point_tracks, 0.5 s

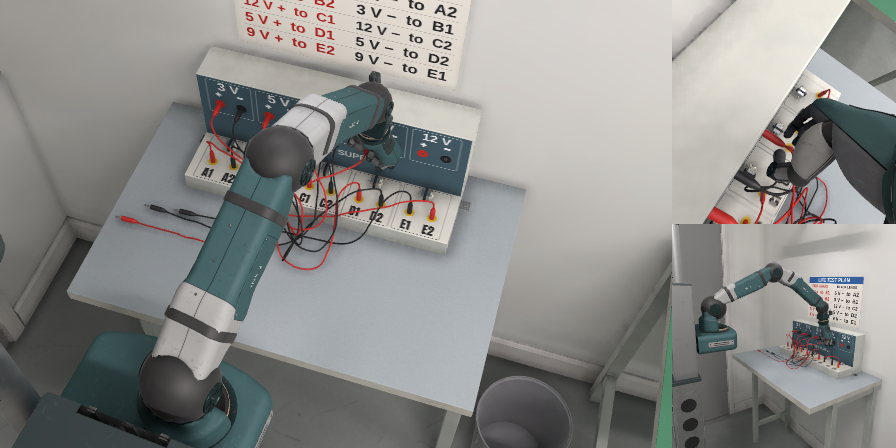R 56 -140 1741, -49 13 86, 77 53 35, 12, tips 17 28 106, 17 67 107, 6 43 74. Base. Camera 1517, 0 -55 -83
0: (394.6, 141.8, 1.637)
1: (356.3, 149.8, 1.735)
2: (368.4, 158.7, 1.747)
3: (0.017, 0.028, 0.106)
4: (0.017, 0.067, 0.107)
5: (0.006, 0.043, 0.074)
base: (0.000, 0.000, 0.000)

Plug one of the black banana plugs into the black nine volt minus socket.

0: (393.5, 142.2, 1.595)
1: (355.6, 150.8, 1.695)
2: (366.0, 158.6, 1.704)
3: (0.018, 0.032, 0.105)
4: (0.018, 0.062, 0.106)
5: (0.006, 0.043, 0.073)
